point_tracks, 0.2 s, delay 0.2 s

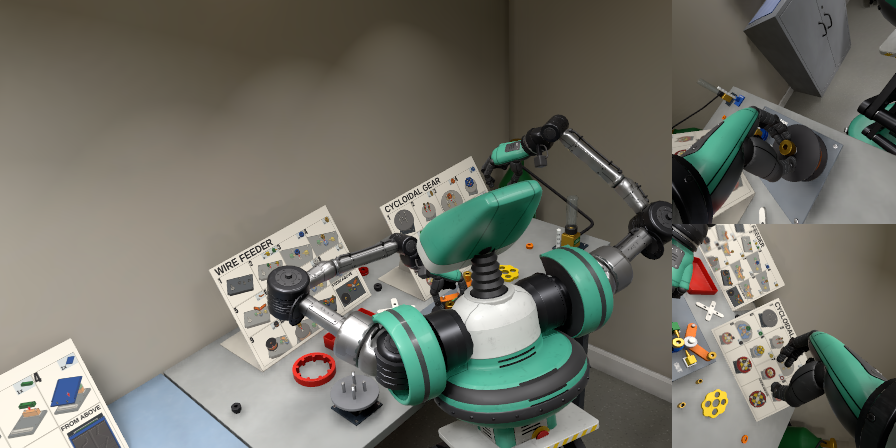R 442 -111 1842, 5 68 73, -95 -19 24, 32, tips 15 23 124, 24 70 125, 6 70 125, -10 40 66, -22 39 60. L 291 206 1768, 12 88 47, -97 20 -13, 27, tips 15 -26 124, 24 -68 125, 6 -68 125, -10 -40 61, -21 -39 56. Base. Camera 1169, -12 -87 -48
0: (505.8, 147.6, 1.755)
1: (509.8, 183.4, 1.836)
2: (490.2, 180.0, 1.849)
3: (0.015, 0.023, 0.124)
4: (0.024, 0.070, 0.125)
5: (0.006, 0.070, 0.125)
6: (-0.010, 0.040, 0.066)
7: (-0.022, 0.039, 0.060)
10: (446.3, 263.4, 1.712)
11: (439.6, 305.1, 1.765)
12: (457.0, 301.1, 1.771)
13: (0.015, -0.026, 0.124)
14: (0.024, -0.068, 0.125)
15: (0.006, -0.068, 0.125)
16: (-0.010, -0.040, 0.061)
17: (-0.021, -0.039, 0.056)
base: (0.000, 0.000, 0.000)

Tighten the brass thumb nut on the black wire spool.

0: (506.0, 147.6, 1.755)
1: (510.1, 183.3, 1.836)
2: (490.4, 180.0, 1.849)
3: (0.015, 0.022, 0.124)
6: (-0.010, 0.040, 0.065)
10: (446.3, 263.8, 1.711)
11: (443.6, 308.1, 1.751)
12: (453.4, 298.6, 1.782)
16: (-0.010, -0.040, 0.064)
17: (-0.021, -0.039, 0.058)
